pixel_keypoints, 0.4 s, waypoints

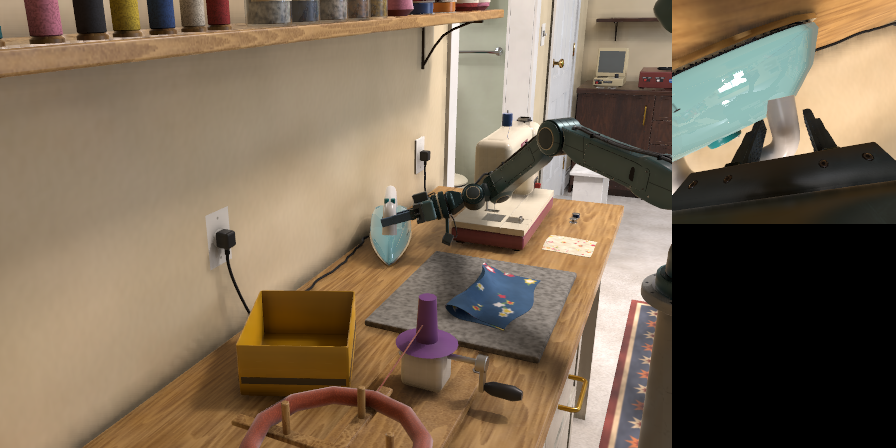R 127 -8 1608, -95 26 16, -14 11 -98, 52. Camera 608, -3 -95 -32

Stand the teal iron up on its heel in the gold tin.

R596475500549493486549495514
